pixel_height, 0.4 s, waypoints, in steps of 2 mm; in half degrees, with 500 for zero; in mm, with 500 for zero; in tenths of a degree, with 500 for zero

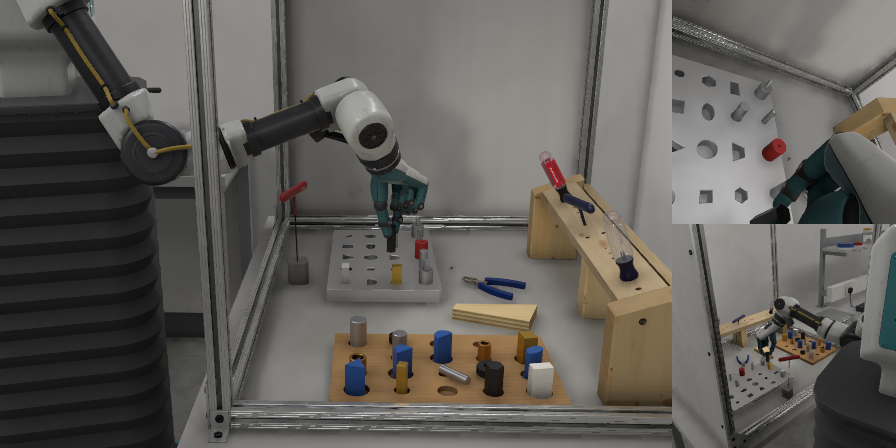R 90 420 1234, 0 100 0, 58 0 82, 3, tips 15 34 124, 16 59 125, 7 45 63, -10 43 56, -22 42 51. Base. Camera 1315, 0 32 95, 100 1 0

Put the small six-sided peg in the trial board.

R395230437500499500497t501514496i502487495m500499501r500500500l501499500 B500500500
